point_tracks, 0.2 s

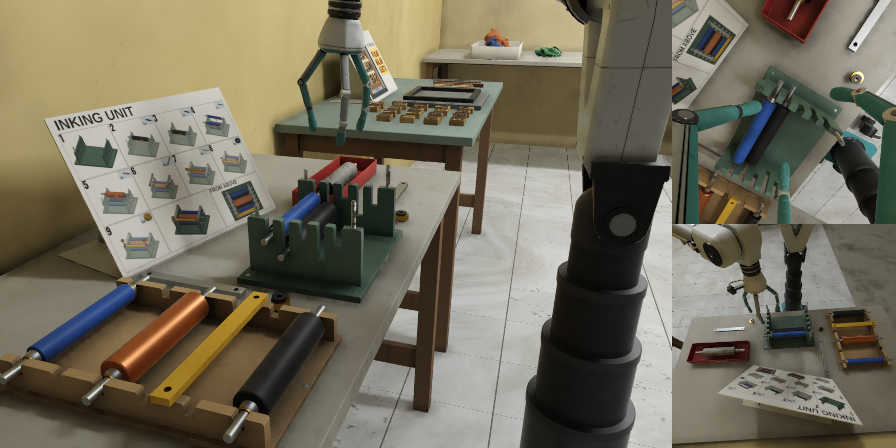R -5 -183 1113, -9 91 40, 94 21 -27, 104, tips 0 -38 200, 60 34 200, -60 34 200. Camera 457, 0 -93 -37
0: (338.3, 64.0, 1.065)
1: (302.3, 122.4, 1.129)
2: (363.1, 133.4, 1.096)
3: (0.000, -0.038, 0.200)
4: (0.060, 0.034, 0.200)
5: (-0.060, 0.034, 0.200)

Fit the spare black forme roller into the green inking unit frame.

0: (337.2, 66.0, 1.005)
1: (298.2, 126.7, 1.070)
2: (362.3, 139.7, 1.037)
3: (0.000, -0.037, 0.200)
5: (-0.059, 0.034, 0.199)
